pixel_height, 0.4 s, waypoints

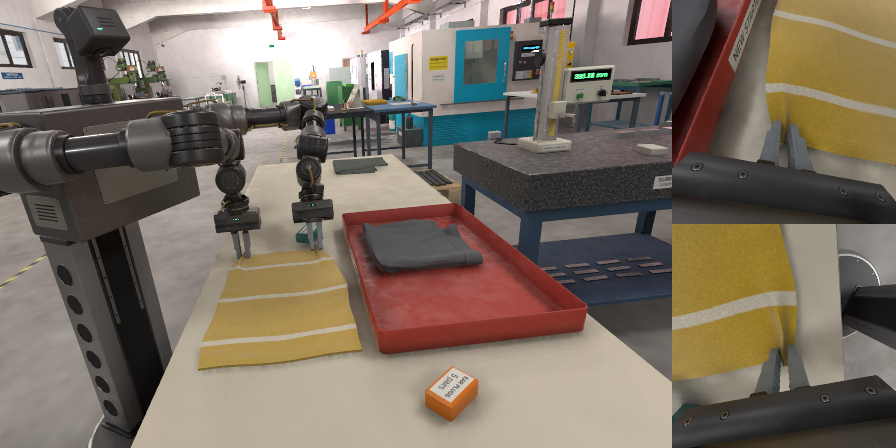R -276 428 966, 0 100 0, -100 0 -9, 12. L -82 425 982, 6 82 -58, -100 0 -10, 11. Base. Camera 444, -2 35 94, 100 7 0

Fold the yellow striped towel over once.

R244253013500500500495 L314245016500500501495 B500500500
